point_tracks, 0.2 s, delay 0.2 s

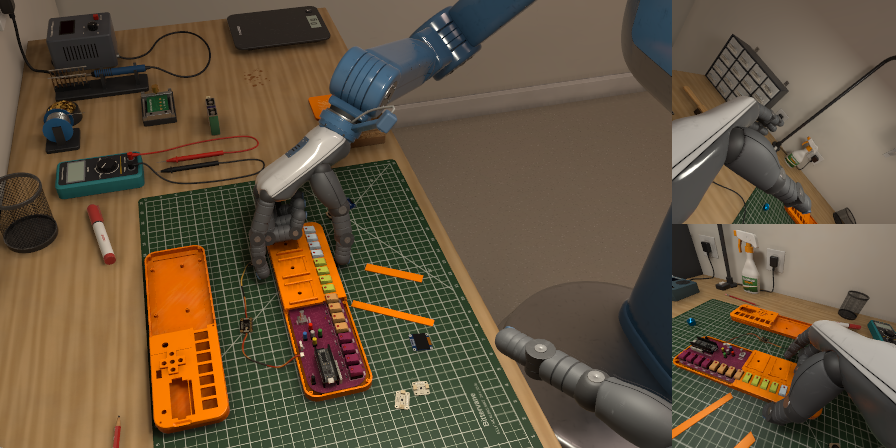R -50 52 1018, 10 95 30, -97 16 -20, 67, tips 21 7 177, 22 128 179, 9 62 105, -14 57 94, -31 55 85. L 109 151 522, -85 -23 47, 51 -61 61, 136, tips 21 15 175, 30 -148 177, 6 -149 178, -18 -150 173, -40 -147 146. Camera 764, 0 -73 -68
0: (292.4, 180.2, 0.982)
1: (329.9, 253.2, 1.026)
2: (272.8, 263.1, 1.009)
3: (0.021, 0.007, 0.177)
4: (0.022, 0.128, 0.179)
5: (0.009, 0.062, 0.105)
6: (-0.014, 0.057, 0.094)
7: (-0.031, 0.055, 0.085)
10: (645.2, 484.9, 0.465)
11: (513.3, 346.9, 0.570)
12: (435.6, 509.0, 0.474)
13: (0.021, 0.015, 0.175)
14: (0.030, -0.148, 0.177)
15: (0.006, -0.149, 0.178)
16: (-0.018, -0.150, 0.173)
17: (-0.040, -0.147, 0.146)

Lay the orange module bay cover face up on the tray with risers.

0: (292.4, 180.2, 0.982)
1: (322.3, 254.5, 1.024)
2: (280.6, 261.7, 1.011)
3: (0.022, 0.016, 0.177)
4: (0.021, 0.119, 0.178)
5: (0.009, 0.062, 0.104)
6: (-0.014, 0.057, 0.092)
7: (-0.030, 0.056, 0.085)
10: (645.2, 484.6, 0.465)
11: (513.3, 346.7, 0.570)
12: (435.6, 508.5, 0.474)
